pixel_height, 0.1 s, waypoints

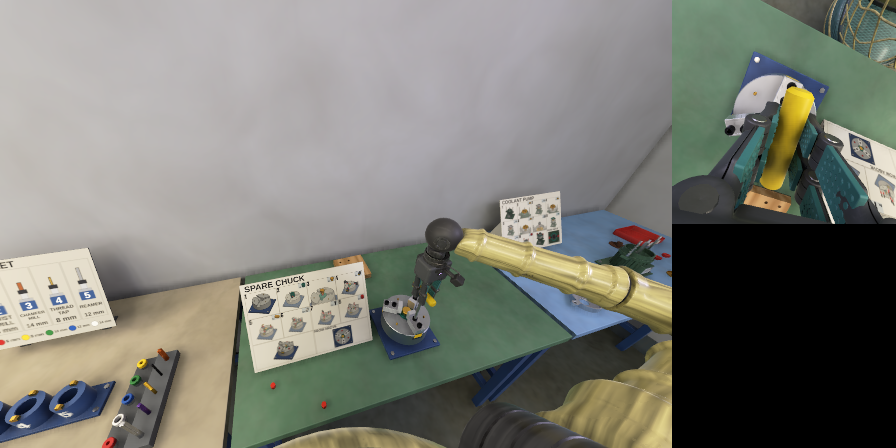R 271 575 453, 0 100 0, -92 0 -39, 20. Base. Camera 834, 0 57 82, 100 0 0

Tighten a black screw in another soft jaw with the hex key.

R422293260499542500480 B500500500
